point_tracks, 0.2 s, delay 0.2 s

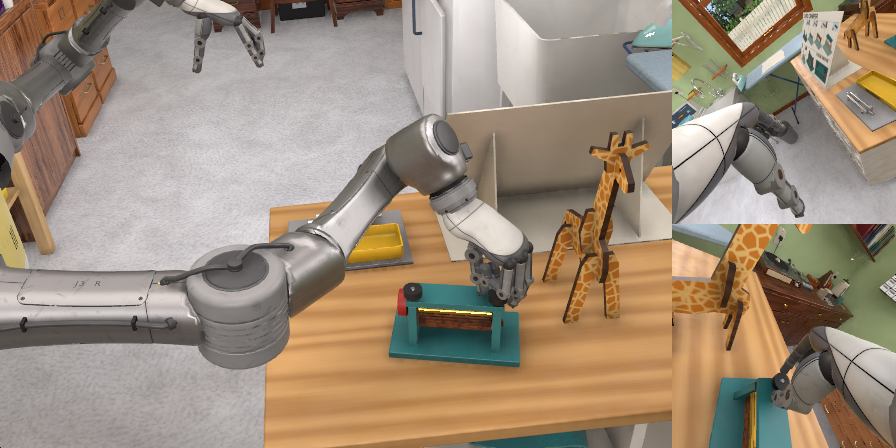R 228 95 997, 9 83 56, 76 30 -57, 16, tips 15 28 134, 16 73 136, 6 47 80, -11 44 71. L -214 -317 1402, 8 83 55, -98 16 -10, 104, tips 9 10 133, 25 -112 135, 6 -113 135, -11 -113 131. Camera 758, -8 -83 -55
0: (501.2, 220.2, 0.930)
1: (486.2, 286.4, 1.008)
2: (509.2, 295.6, 0.987)
3: (0.015, 0.028, 0.134)
4: (0.016, 0.073, 0.136)
5: (0.006, 0.047, 0.080)
6: (-0.011, 0.044, 0.071)
10: (216.1, 1.8, 1.336)
11: (195.3, 67.1, 1.396)
12: (257.8, 58.3, 1.408)
13: (0.009, 0.010, 0.133)
14: (0.025, -0.112, 0.135)
15: (0.006, -0.113, 0.135)
16: (-0.011, -0.113, 0.131)

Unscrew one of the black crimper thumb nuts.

0: (500.9, 219.8, 0.932)
1: (488.4, 284.4, 1.011)
2: (505.5, 297.6, 0.985)
6: (-0.011, 0.043, 0.070)
10: (216.0, 1.7, 1.336)
11: (195.2, 67.1, 1.396)
12: (257.7, 58.3, 1.408)
